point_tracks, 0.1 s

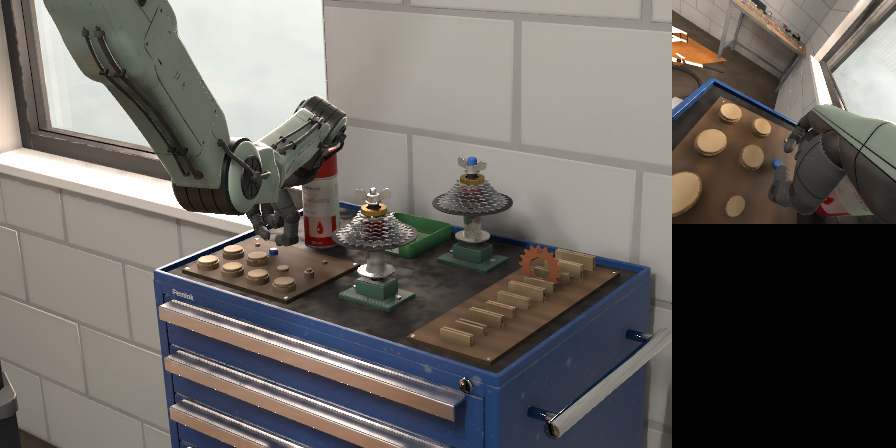R -105 33 1861, 5 94 33, -60 -23 76, 13, tips 22 34 129, 23 79 130, 8 53 90, -13 48 80. Base. Camera 656, -5 -94 -33
0: (269.4, 175.4, 1.821)
1: (279.3, 244.5, 1.848)
2: (268.7, 239.7, 1.873)
3: (0.022, 0.034, 0.129)
4: (0.023, 0.079, 0.130)
5: (0.008, 0.053, 0.090)
6: (-0.013, 0.048, 0.080)
base: (0.000, 0.000, 0.000)

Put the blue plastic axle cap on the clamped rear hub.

0: (269.3, 181.5, 1.826)
1: (279.3, 250.3, 1.853)
2: (268.7, 245.5, 1.878)
4: (0.023, 0.079, 0.131)
5: (0.008, 0.053, 0.089)
